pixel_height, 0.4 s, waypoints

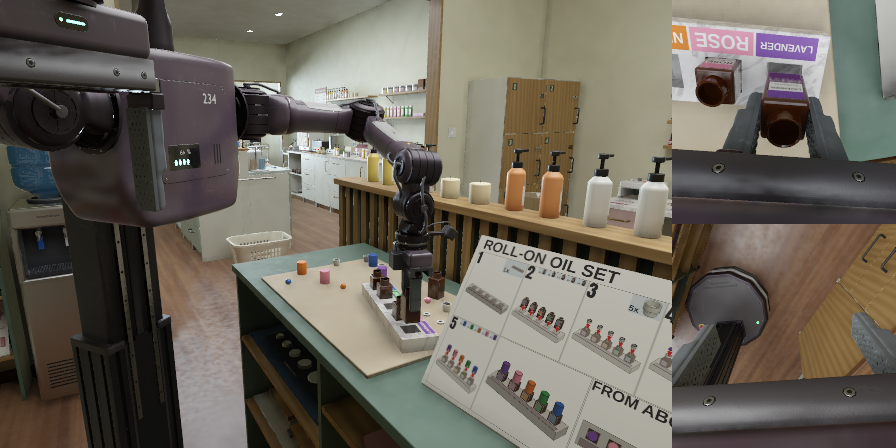R -166 51 267, 0 100 0, -43 0 -90, 110. L 155 371 858, 0 100 -1, 20 -1 -98, 34. Base. Camera 478, 0 23 97, 100 1 0

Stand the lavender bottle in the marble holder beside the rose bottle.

R072209426 L410307091500500500489 B500500500
